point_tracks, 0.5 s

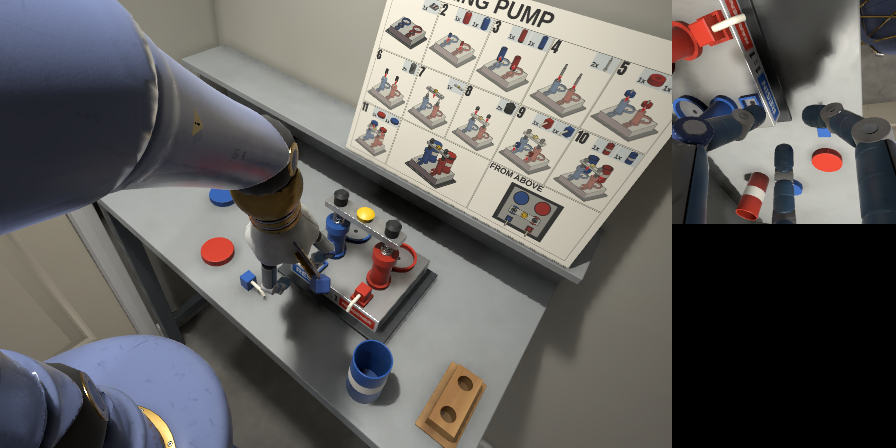R -63 61 576, 4 50 87, -100 8 0, 36, tips 0 -26 147, 23 13 147, -22 13 147. Base. Camera 589, 8 -68 -73
0: (279.1, 224.6, 0.472)
1: (311.2, 262.9, 0.576)
2: (273.3, 266.0, 0.576)
3: (0.000, -0.026, 0.147)
4: (0.023, 0.013, 0.147)
5: (-0.022, 0.013, 0.147)
base: (0.000, 0.000, 0.000)

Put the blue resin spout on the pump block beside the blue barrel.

0: (260.7, 219.9, 0.483)
1: (288.0, 251.4, 0.595)
2: (252.4, 263.5, 0.583)
4: (0.022, 0.013, 0.147)
5: (-0.022, 0.013, 0.146)
